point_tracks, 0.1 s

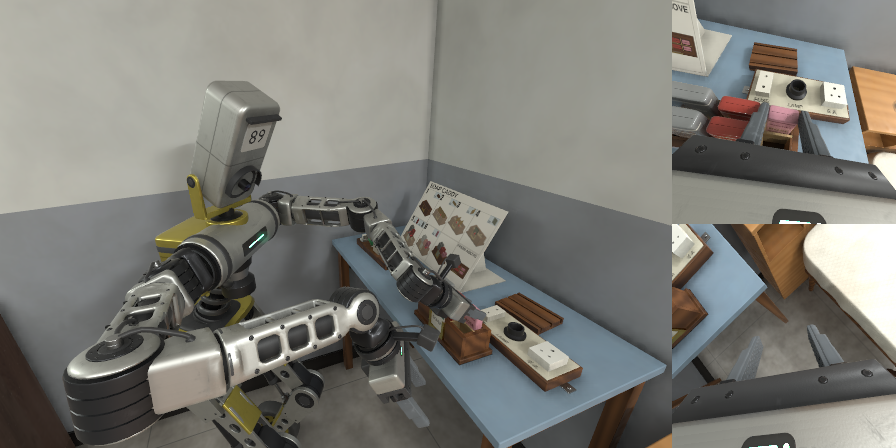R 139 292 524, 54 79 27, -17 42 -89, 62. L 337 208 769, 80 38 46, 31 39 -87, 41. Base. Camera 628, -5 -92 -38
0: (382.0, 348.3, 0.491)
1: (416.3, 376.1, 0.561)
2: (419.4, 421.5, 0.487)
10: (440.2, 294.2, 0.715)
11: (480.7, 315.6, 0.743)
12: (463.7, 300.1, 0.796)
base: (0.000, 0.000, 0.000)

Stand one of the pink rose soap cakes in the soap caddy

0: (382.0, 348.2, 0.491)
1: (416.3, 376.1, 0.561)
2: (419.4, 421.4, 0.487)
10: (440.2, 293.8, 0.714)
11: (483.0, 317.4, 0.736)
12: (461.8, 298.0, 0.802)
